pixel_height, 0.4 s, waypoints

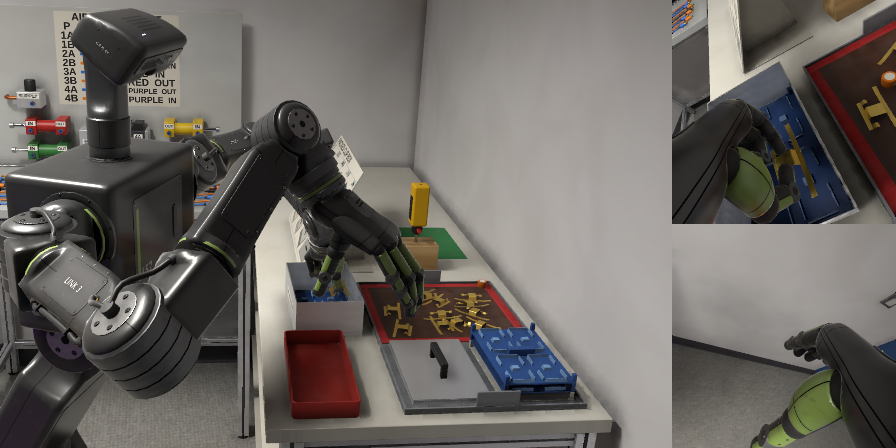R 55 391 867, 0 100 0, 97 0 -24, 96, tips 15 -12 123, 21 106 124, 4 106 125, -13 107 122, -28 104 102. L 36 674 1515, 21 98 -2, 16 -5 -99, 4, tips 17 -32 106, 18 -59 108, 6 -43 69, -10 -41 61, -21 -40 55. Base. Camera 754, 2 33 94, 100 -5 0

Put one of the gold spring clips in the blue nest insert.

R365293363500500500500t500500500 L338311032500500500498t500499499i500503499m500500501r500500500l500500501 B500500500
